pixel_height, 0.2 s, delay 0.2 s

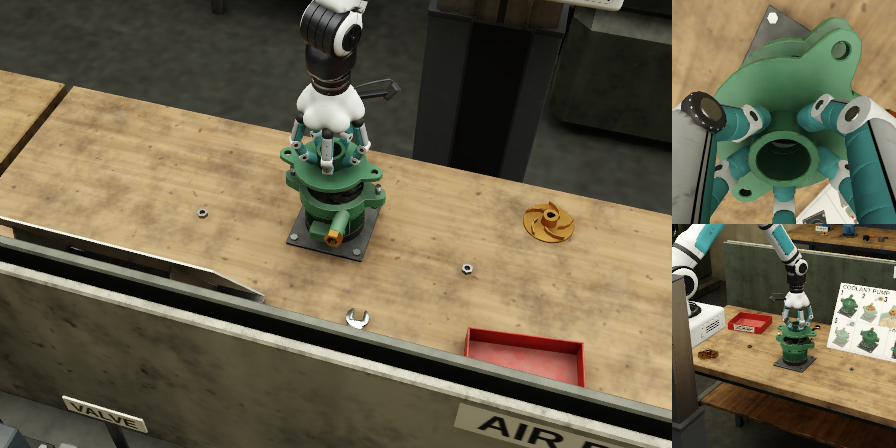R -3 914 928, 0 100 0, -66 0 -75, 41, tips 0 -29 146, 28 -9 146, 16 23 146, -16 23 146, -27 -8 146. Base. Camera 1090, 1 76 65, 100 -1 0

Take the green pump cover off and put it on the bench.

R289130180500500500485t500525487i464512476m479470477r520473479l535511477
